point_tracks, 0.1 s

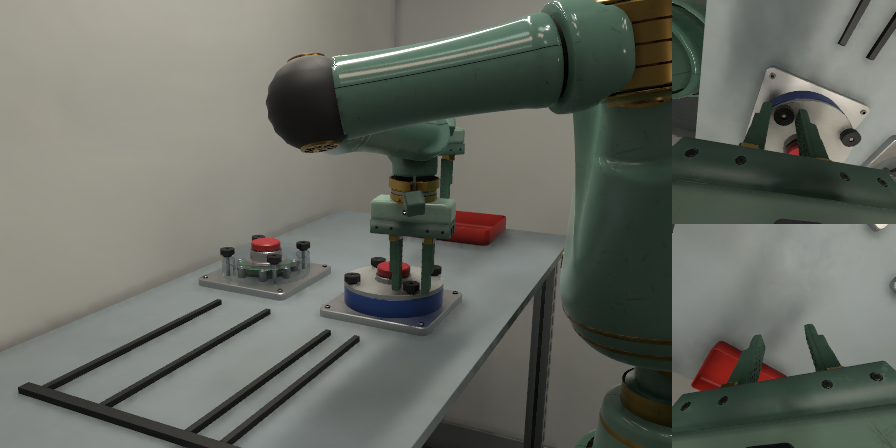R 174 -56 1280, 0 97 23, -92 9 -37, 50. L 107 83 987, 0 97 23, -95 -8 31, 31. Base. Camera 1195, 0 -97 -24
0: (431.5, 127.5, 1.252)
1: (445.9, 191.5, 1.293)
2: (412.6, 194.3, 1.267)
10: (412.6, 198.8, 0.959)
11: (392.9, 279.7, 0.995)
12: (427.9, 283.4, 0.979)
base: (0.000, 0.000, 0.000)

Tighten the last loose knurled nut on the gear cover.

0: (431.6, 127.5, 1.252)
1: (445.9, 191.5, 1.293)
2: (412.6, 194.3, 1.267)
10: (412.1, 198.2, 0.959)
11: (392.5, 281.7, 0.983)
12: (427.4, 280.2, 0.990)
